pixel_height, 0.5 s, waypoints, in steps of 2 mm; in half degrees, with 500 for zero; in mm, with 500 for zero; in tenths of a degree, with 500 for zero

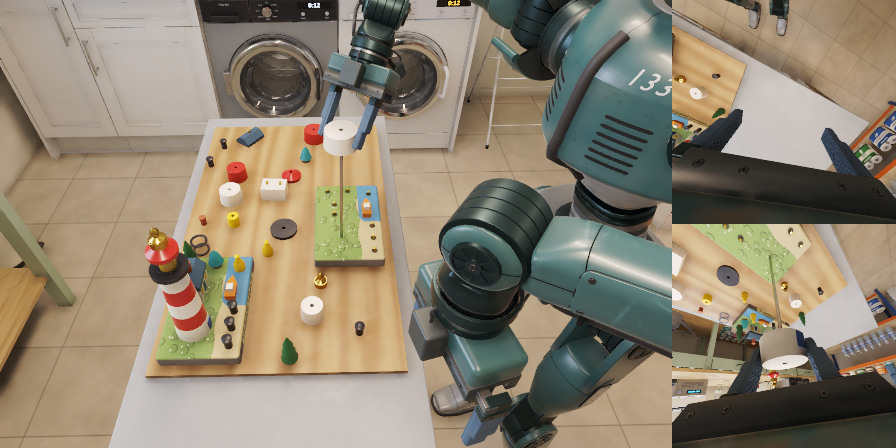R 4 456 644, -34 79 -51, 83 0 -56, 57. L 107 446 218, 0 100 0, 27 0 -96, 110. Base. Camera 1595, -1 72 69, 100 1 0

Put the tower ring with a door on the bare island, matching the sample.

R340210481500500500490 L446373574 B500500500
